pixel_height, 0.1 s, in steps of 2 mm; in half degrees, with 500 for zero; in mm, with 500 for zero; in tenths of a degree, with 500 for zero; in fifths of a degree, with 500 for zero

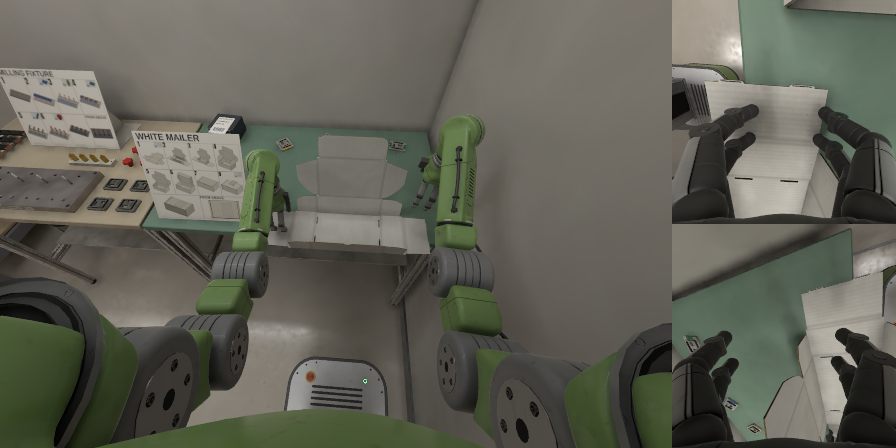R 282 587 531, 1 97 25, -31 24 -92, 116, tips 18 -66 147, 18 66 147, -18 66 147, -18 -66 147. L -193 718 501, 3 100 -1, 2 1 100, 66, tips 18 46 146, 18 -36 148, -18 -43 147, -18 44 147. Base. Head 4 56. Camera 1603, 0 83 56, 100 0 0

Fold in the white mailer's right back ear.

R426186503501534503510t500492500i500508500m500508500r500492500 L291216451500467501505t500499500i500493500m500499500r500500499 B500500500 E500500
